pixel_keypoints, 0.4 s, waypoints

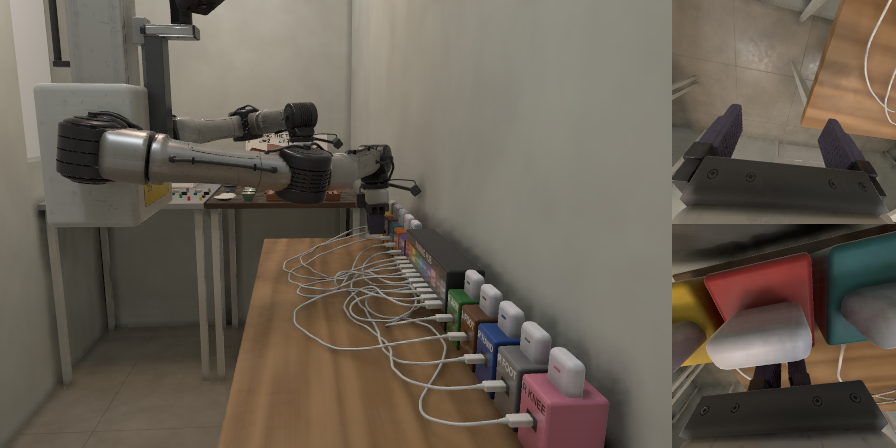R 100 11 1328, 4 98 21, 8 20 -98, 12. L -88 -124 1469, 5 98 21, 8 21 -97, 94. Base. Camera 333, 1 -98 -21

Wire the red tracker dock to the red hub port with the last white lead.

R536434500537502505540508495 L465367500468436499467429500 B500499500
